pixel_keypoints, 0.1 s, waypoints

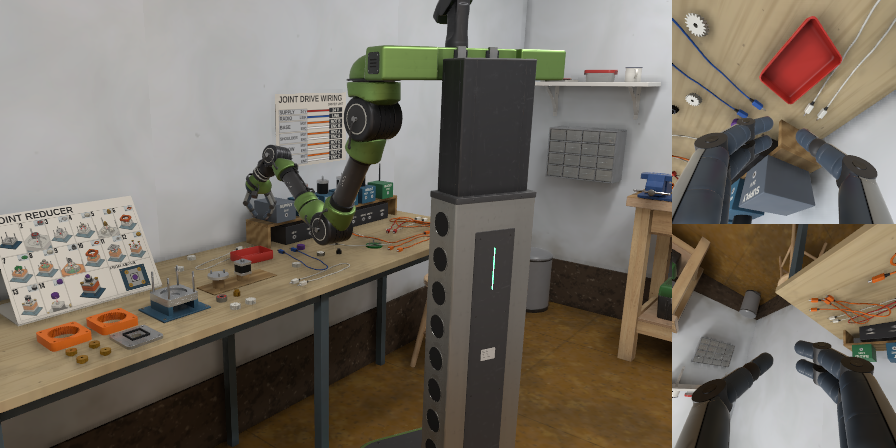R 587 -195 2300, 9 39 92, -97 24 0, 23, tips 0 -20 145, 12 20 146, -12 20 146. L -265 -37 2110, 0 86 51, -99 -8 14, 25, tips 0 22 145, 12 -20 147, -12 -20 147. Base. Camera 1443, 0 -97 -24

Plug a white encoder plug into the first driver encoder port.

R655400500658421500644426500t500500500i500500500m500500500 L412442520408486518421489513t500500500i500499500m500499500 B500500500
